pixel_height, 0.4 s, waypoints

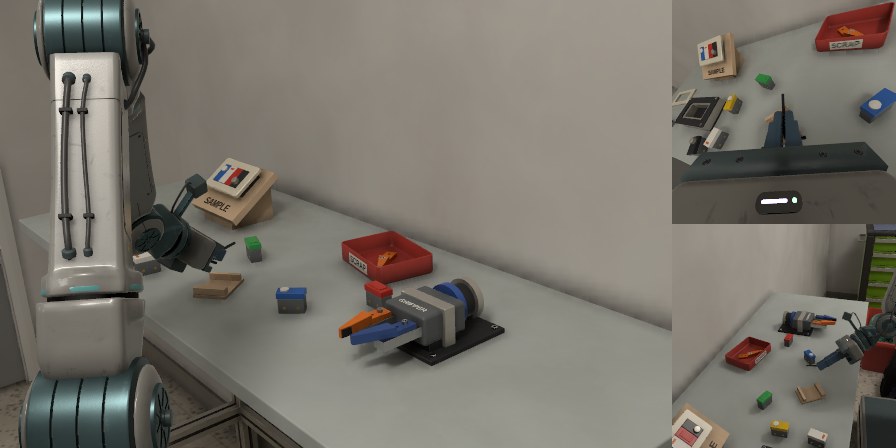R -227 463 1243, 35 51 79, 78 32 -55, 3. Camera 550, -2 33 95, 100 7 0

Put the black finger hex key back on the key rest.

R200259066485464469497
